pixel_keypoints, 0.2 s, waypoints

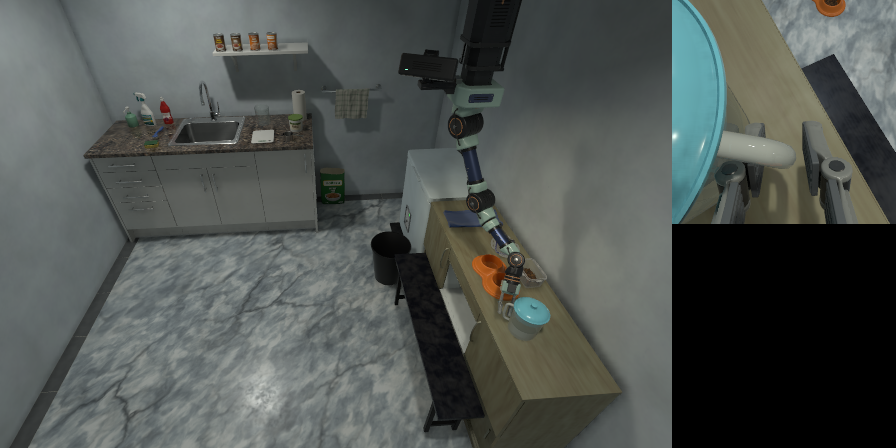R 744 386 1591, -23 97 -1, -94 -22 28, 26. Base. Camera 1395, -1 -77 -64

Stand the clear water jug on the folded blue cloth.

R672589500669630502664629497
